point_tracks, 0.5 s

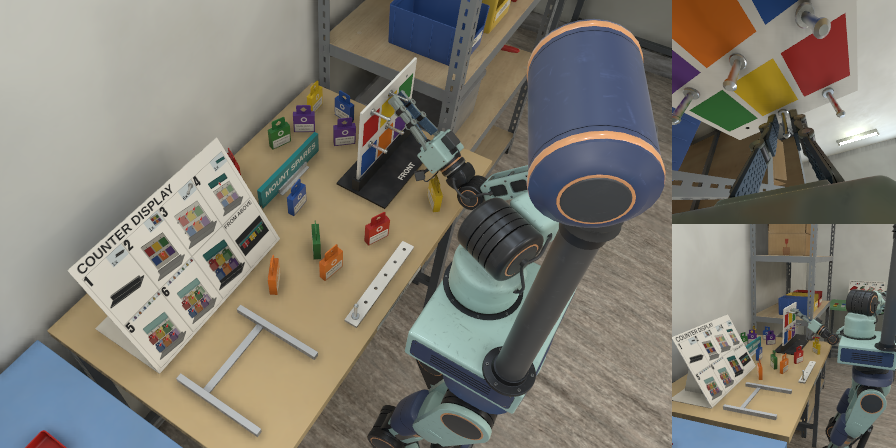R 155 -292 1462, -64 -77 -1, -55 46 -69, 22. Base. Camera 2018, 0 -62 -79
0: (431.4, 140.1, 1.463)
1: (403.8, 98.6, 1.476)
2: (395.5, 104.2, 1.447)
base: (0.000, 0.000, 0.000)

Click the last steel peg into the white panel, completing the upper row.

0: (450.8, 151.0, 1.444)
1: (418.8, 110.9, 1.449)
2: (411.7, 118.9, 1.421)
